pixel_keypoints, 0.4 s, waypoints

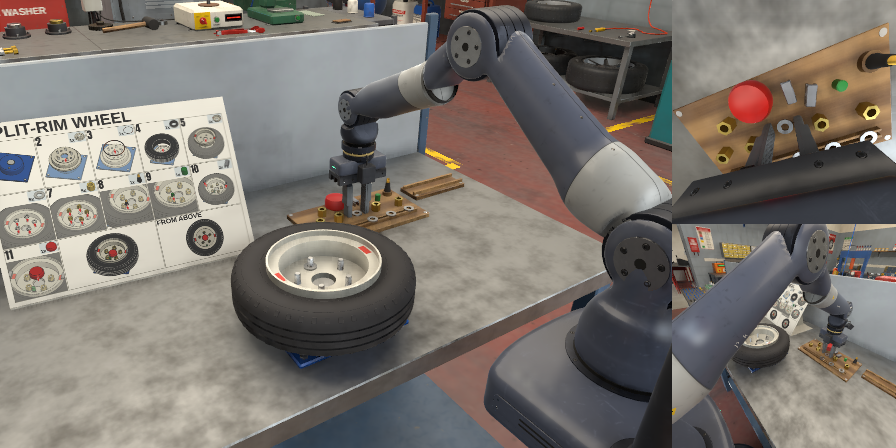R 43 -32 1209, -1 88 48, 88 -22 43, 30. Base. Camera 573, 2 -88 -48

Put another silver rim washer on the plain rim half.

R521399501515479506523476496 B500500500
